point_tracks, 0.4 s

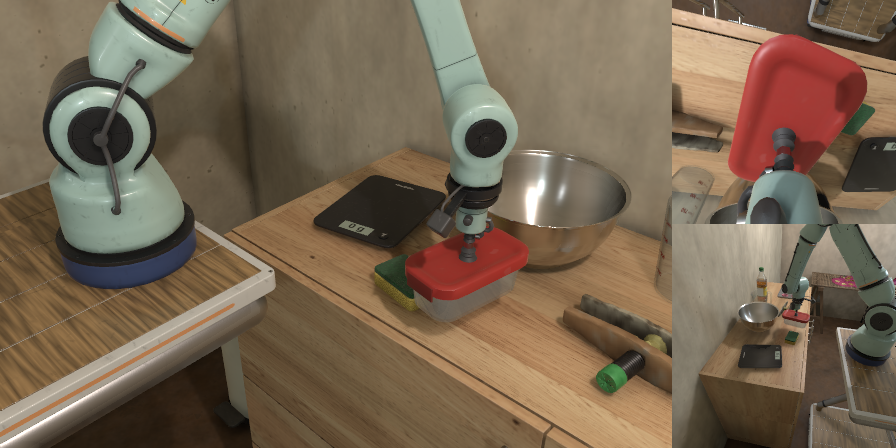R 180 50 913, 3 85 52, -93 -16 32, 0. Camera 629, -3 -86 -52
0: (473.3, 181.7, 0.850)
1: (473.8, 260.8, 0.910)
2: (459.3, 258.1, 0.916)

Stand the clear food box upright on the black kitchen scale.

0: (414.9, 149.7, 0.889)
1: (418.2, 228.8, 0.945)
2: (406.1, 224.7, 0.956)
